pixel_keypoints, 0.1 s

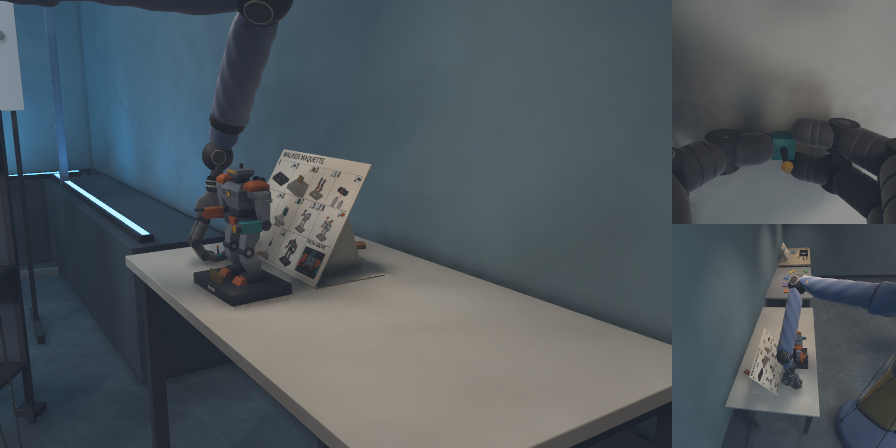R -300 89 1623, -3 98 20, -90 6 -43, 11, tips 0 -19 158, 15 15 160, -15 15 160. Base. Camera 437, 0 -98 -21

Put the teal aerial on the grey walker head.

R382481500386549498378549501t500505497i500494497m500496498 B500500500
